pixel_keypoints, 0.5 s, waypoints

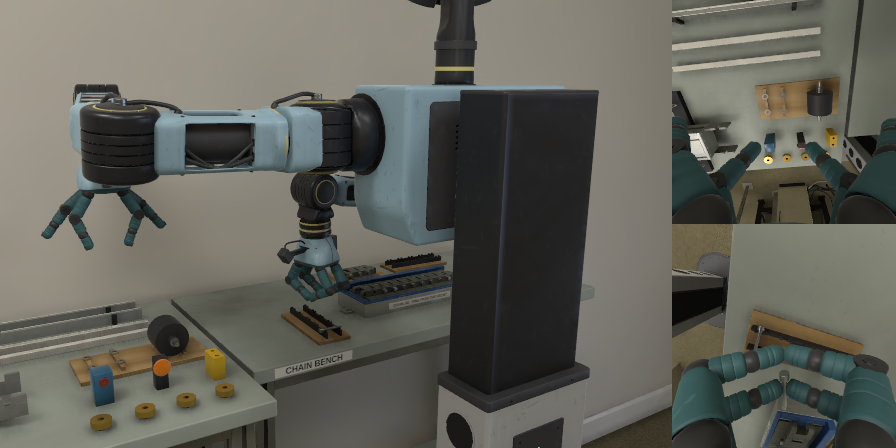R -36 150 1248, 2 97 25, -74 -15 65, 0, tips 19 -7 108, 19 7 109, -19 9 109, -19 -9 109. L -386 23 1099, 0 98 21, 90 -9 42, 112, tips 19 92 115, 19 -92 115, -19 -32 131, -19 31 132. Base. Camera 483, 1 -98 -22

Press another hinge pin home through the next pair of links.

R520510532524599535514598526t500500500i500499499m500498498r500502499 L267413500t500500500i500500500m500500500r500500500
